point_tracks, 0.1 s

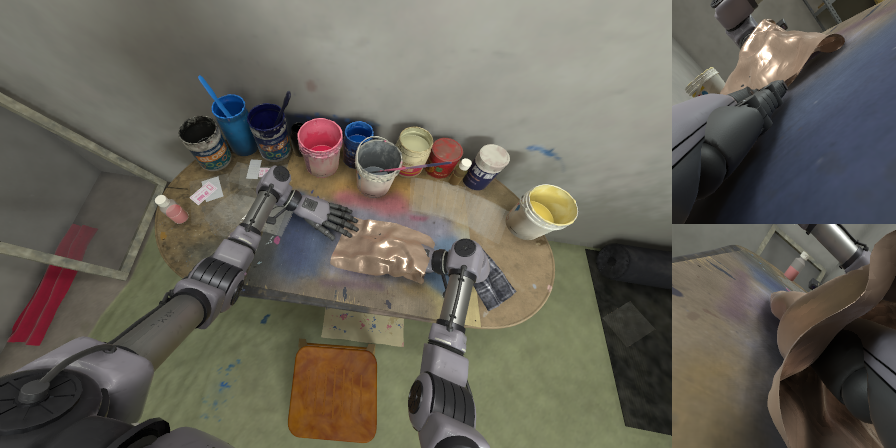R 165 125 801, -34 29 89, -89 -42 -20, 29, tips 55 104 74, 30 143 97, 5 153 102, -20 145 98, -44 122 86. L -28 21 866, 38 51 77, -86 -12 50, 29, tips 56 -104 74, 30 -143 97, 5 -154 102, -20 -144 97, -44 -122 86. Base. Camera 1248, 0 -42 -91
0: (415.1, 258.0, 0.694)
1: (397.6, 268.4, 0.806)
2: (383.5, 261.9, 0.796)
3: (0.055, 0.104, 0.074)
4: (0.030, 0.143, 0.097)
5: (0.005, 0.153, 0.102)
6: (-0.020, 0.145, 0.098)
7: (-0.044, 0.122, 0.086)
10: (309.5, 209.0, 0.773)
11: (319.9, 228.6, 0.878)
12: (332.9, 230.6, 0.854)
13: (0.056, -0.104, 0.074)
14: (0.030, -0.143, 0.097)
15: (0.005, -0.154, 0.102)
16: (-0.020, -0.144, 0.097)
17: (-0.044, -0.122, 0.086)
base: (0.000, 0.000, 0.000)

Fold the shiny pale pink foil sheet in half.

0: (415.2, 258.5, 0.693)
1: (397.6, 268.8, 0.806)
2: (383.6, 262.4, 0.796)
10: (310.6, 210.5, 0.775)
11: (321.7, 230.0, 0.878)
12: (330.9, 231.6, 0.862)
14: (0.029, -0.139, 0.102)
15: (0.005, -0.146, 0.110)
16: (-0.020, -0.145, 0.098)
17: (-0.045, -0.121, 0.086)
